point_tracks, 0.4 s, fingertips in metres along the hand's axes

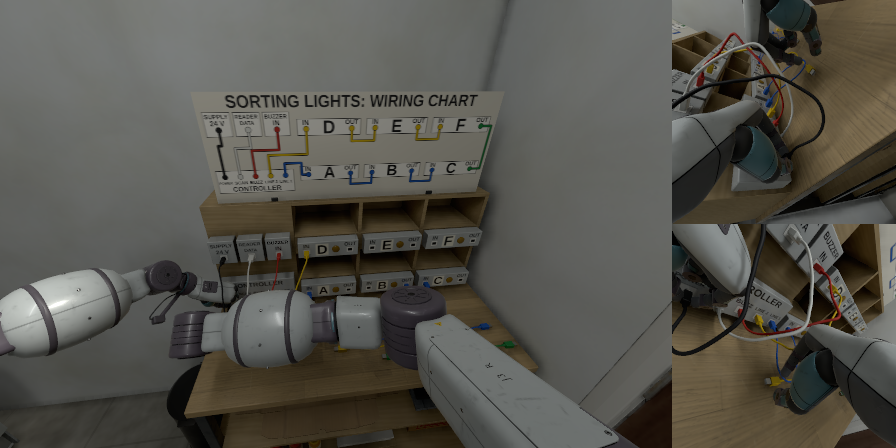R -200 335 717, 23 80 55, 52 -58 63, 11, tips 22 36 153, 23 80 155, 8 55 93. L -364 271 834, -8 55 83, -98 9 -15, 0, tips 22 -45 153, 24 -71 154, 8 -56 78. Base. Head 0 29. Camera 695, 0 -88 -48
0: (248.6, 313.3, 0.651)
1: (262.4, 342.8, 0.707)
2: (269.8, 333.4, 0.727)
3 thumb: (0.022, 0.036, 0.153)
4 index: (0.023, 0.080, 0.155)
5 middle: (0.008, 0.055, 0.093)
10: (216.3, 291.6, 0.735)
11: (224.6, 303.4, 0.833)
12: (230.8, 302.6, 0.836)
13 thumb: (0.022, -0.045, 0.153)
14 index: (0.024, -0.071, 0.154)
15 middle: (0.008, -0.056, 0.078)
base: (0.000, 0.000, 0.000)
head: (-0.001, 0.501)

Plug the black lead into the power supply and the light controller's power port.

0: (248.6, 313.3, 0.651)
1: (262.4, 342.8, 0.707)
2: (269.9, 333.4, 0.727)
3 thumb: (0.022, 0.035, 0.153)
10: (216.4, 291.0, 0.736)
11: (224.7, 302.9, 0.834)
12: (230.9, 302.0, 0.837)
13 thumb: (0.025, -0.062, 0.148)
14 index: (0.027, -0.055, 0.148)
